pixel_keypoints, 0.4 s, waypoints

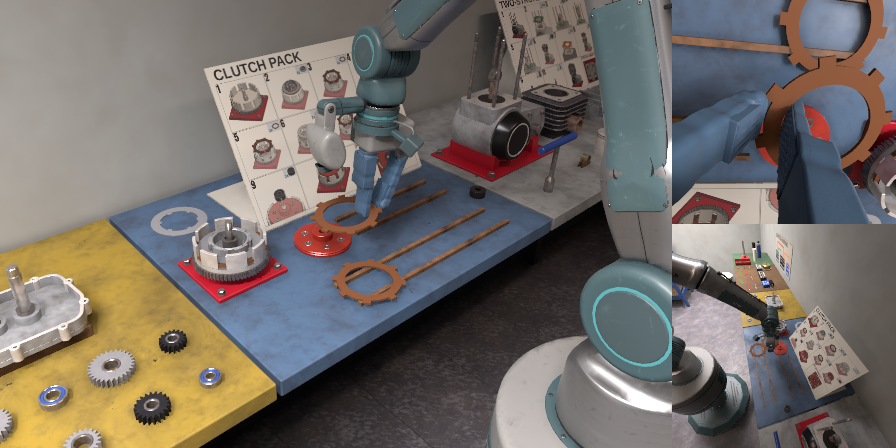R 48 -29 984, -9 87 48, -86 17 -48, 15. Base. Camera 584, 1 -85 -52

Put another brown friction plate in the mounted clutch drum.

R425359451436464454418468462 B500500500
